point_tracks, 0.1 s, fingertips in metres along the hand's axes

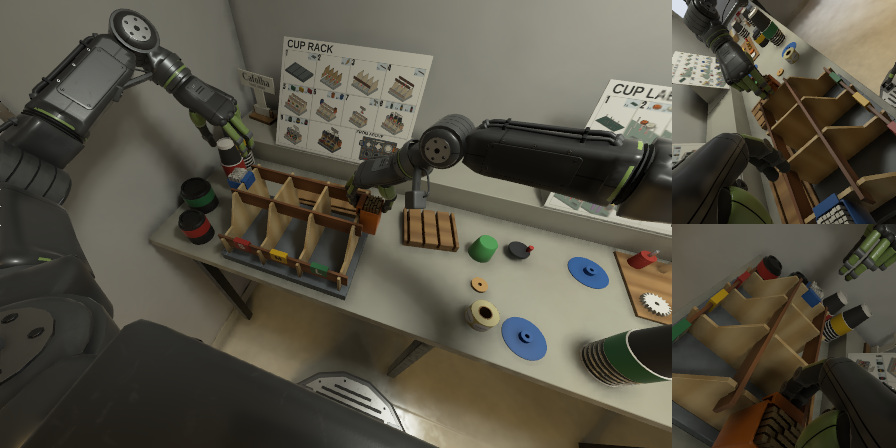R 76 -45 571, 6 50 86, -93 -29 23, 46, tips 15 15 124, 24 76 125, 6 77 125, -10 43 55, -22 42 51. L -241 -176 578, 4 50 87, -94 -27 20, 71, tips 15 -3 125, 24 -90 125, 6 -89 125, -10 -40 66, -21 -39 59. Base. Head 20 52. Camera 596, 0 -61 -79
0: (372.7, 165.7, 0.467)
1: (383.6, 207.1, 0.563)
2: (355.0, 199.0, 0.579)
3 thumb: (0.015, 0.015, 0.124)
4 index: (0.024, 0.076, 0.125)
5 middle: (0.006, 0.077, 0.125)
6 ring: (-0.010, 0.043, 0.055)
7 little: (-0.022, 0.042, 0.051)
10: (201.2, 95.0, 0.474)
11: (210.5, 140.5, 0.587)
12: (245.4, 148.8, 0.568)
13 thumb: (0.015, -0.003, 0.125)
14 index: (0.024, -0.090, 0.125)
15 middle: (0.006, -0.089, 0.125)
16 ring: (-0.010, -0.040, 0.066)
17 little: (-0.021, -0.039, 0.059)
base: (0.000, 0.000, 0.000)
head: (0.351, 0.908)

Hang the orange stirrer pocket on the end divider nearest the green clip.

0: (372.0, 168.2, 0.473)
1: (379.7, 207.9, 0.570)
2: (357.6, 201.5, 0.582)
3 thumb: (0.016, 0.038, 0.120)
4 index: (0.023, 0.065, 0.123)
5 middle: (0.006, 0.067, 0.123)
10: (201.3, 95.0, 0.473)
11: (210.5, 140.5, 0.587)
12: (245.5, 148.8, 0.568)
14 index: (0.024, -0.091, 0.125)
15 middle: (0.006, -0.091, 0.125)
17 little: (-0.021, -0.039, 0.060)
head: (0.349, 0.907)
